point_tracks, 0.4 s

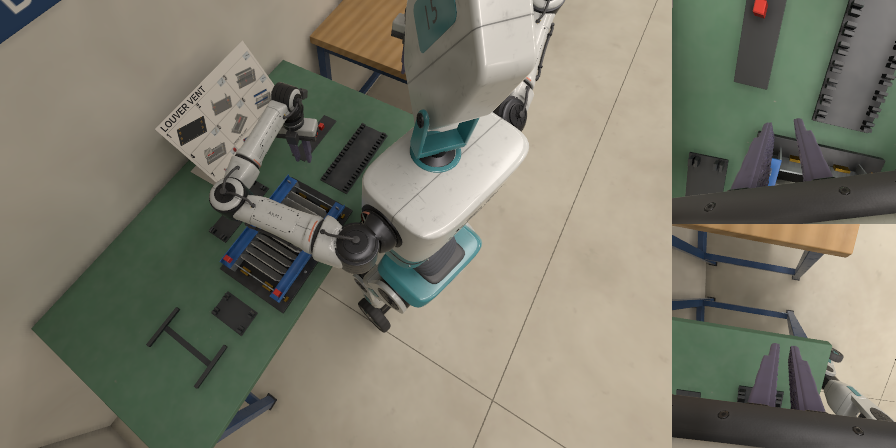R 248 -533 1042, 8 38 92, 84 46 -26, 13. L -109 -224 1010, 8 40 91, 98 14 -14, 28. Base. Camera 929, -7 -38 -92
0: (412.0, 36.2, 0.932)
1: (402.2, 67.6, 1.047)
2: (410.9, 70.8, 1.038)
10: (295.5, 132.3, 0.901)
11: (309.5, 157.1, 1.007)
12: (295.7, 155.6, 1.014)
base: (0.000, 0.000, 0.000)

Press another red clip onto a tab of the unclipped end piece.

0: (412.0, 36.4, 0.932)
1: (402.3, 67.8, 1.047)
2: (411.0, 71.0, 1.038)
10: (301.8, 109.4, 0.949)
11: (313.6, 136.6, 1.053)
12: (301.7, 132.3, 1.064)
